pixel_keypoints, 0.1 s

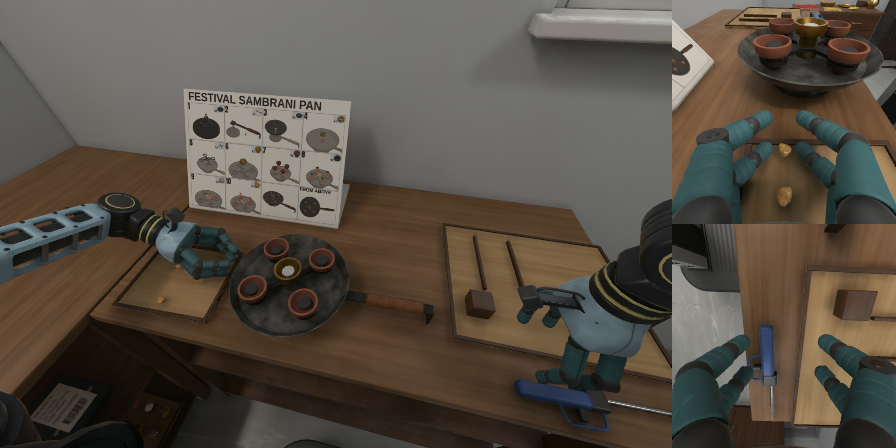R 300 173 374, 0 70 71, 17 -70 69, 66, tips 19 -41 132, 19 41 131, -19 41 131, -19 -41 131. L -235 77 568, 88 43 21, -17 69 -70, 22, tips 19 19 131, 19 -19 131, -19 -20 131, -19 20 131. Base. Head 12 45. Camera 492, 0 -71 -71

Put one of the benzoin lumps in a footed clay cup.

R772619501724733496698636504t500500500i500500500m500501500r500499500 L334517501388561508394544494t500494500i500505500m500505500r500495500 B500500500
